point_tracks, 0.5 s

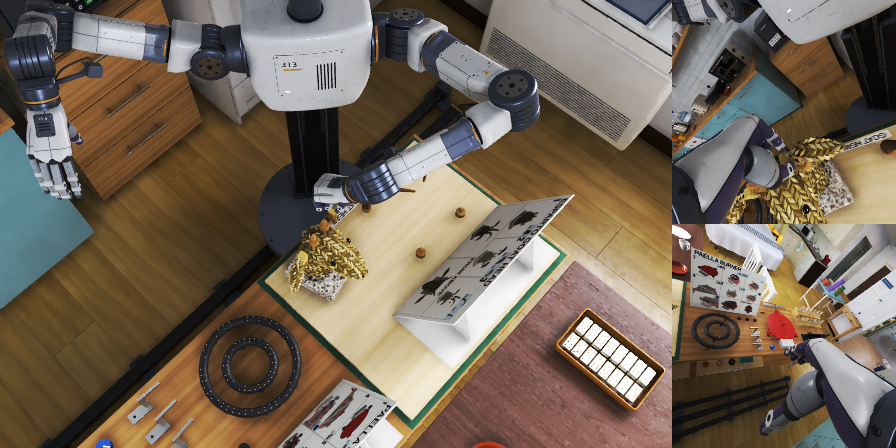R -495 -110 1296, 1 43 90, 10 90 -43, 96, tips 15 -12 123, 21 106 124, 4 106 125, -13 107 122, -28 104 102. L -8 -42 1566, -5 52 85, 86 46 -23, 4, tips 15 -33 124, 16 -59 125, 7 -45 63, -10 -43 56, -22 -41 51. Base. Camera 1636, -1 -43 -90
0: (50.6, 130.2, 1.187)
1: (77.1, 139.3, 1.320)
2: (73.3, 191.8, 1.271)
3: (0.015, -0.012, 0.123)
4: (0.021, 0.106, 0.124)
5: (0.004, 0.106, 0.125)
6: (-0.013, 0.107, 0.122)
7: (-0.028, 0.104, 0.102)
10: (334.4, 174.6, 1.464)
11: (336.0, 207.1, 1.564)
12: (327.2, 202.3, 1.569)
13: (0.015, -0.033, 0.124)
14: (0.016, -0.059, 0.125)
15: (0.007, -0.045, 0.063)
16: (-0.010, -0.043, 0.056)
17: (-0.022, -0.041, 0.051)
base: (0.000, 0.000, 0.000)

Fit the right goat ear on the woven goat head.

0: (50.4, 130.5, 1.187)
1: (76.9, 139.6, 1.321)
2: (73.1, 192.0, 1.271)
10: (334.1, 175.9, 1.467)
11: (335.1, 207.8, 1.567)
12: (327.7, 203.8, 1.572)
13: (0.018, -0.055, 0.115)
14: (0.020, -0.036, 0.115)
15: (0.007, -0.044, 0.063)
17: (-0.021, -0.041, 0.051)
